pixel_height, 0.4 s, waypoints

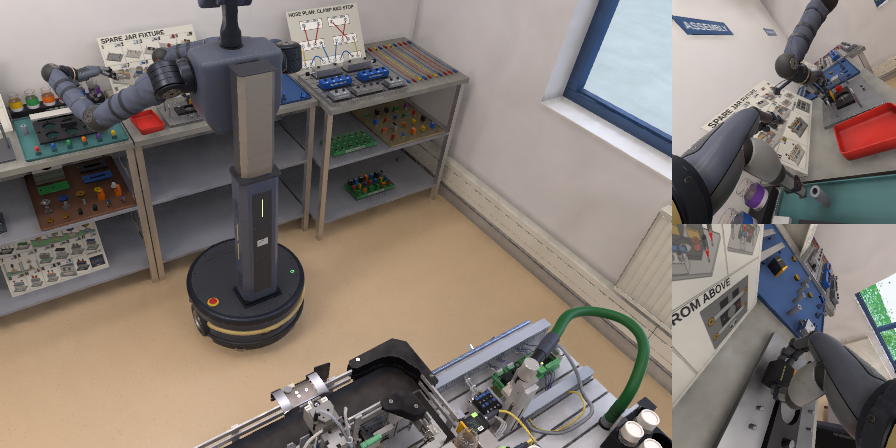R -545 1201 2194, 11 98 -15, 85 -1 52, 34, tips 14 21 124, 23 70 125, 6 70 124, -10 43 56, -22 42 50. L -851 1104 2037, 33 86 38, -56 50 -66, 96, tips 15 12 123, 21 -106 124, 4 -106 125, -13 -107 122, -28 -104 102. Base. Camera 1247, 5 65 76, 100 -8 0

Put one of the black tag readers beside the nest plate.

R191096047499500500485t502522495i499489498m500490497r500500500l501499501 L105087143500500500500 B500500500
